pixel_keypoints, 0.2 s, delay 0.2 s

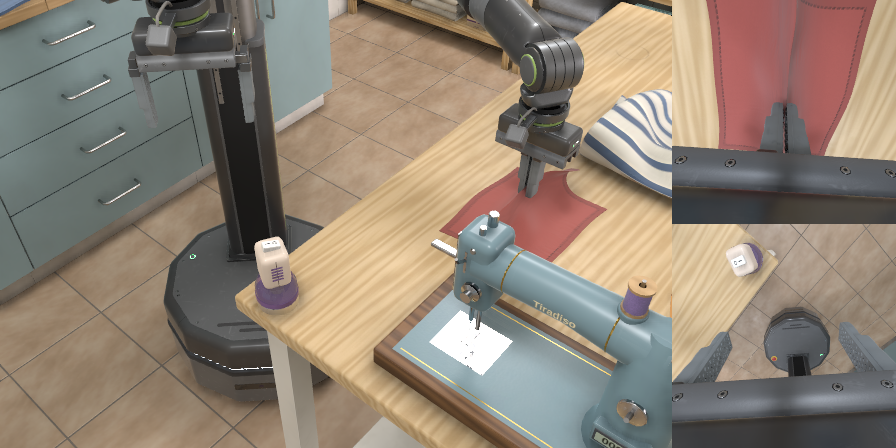R -169 -138 871, 4 74 67, -100 6 -1, 110. L 295 -57 1076, 3 74 67, -75 -43 51, 2. Camera 752, -4 -74 -67

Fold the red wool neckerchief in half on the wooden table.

R347200500416329500312338500 L687288482676392478686398479
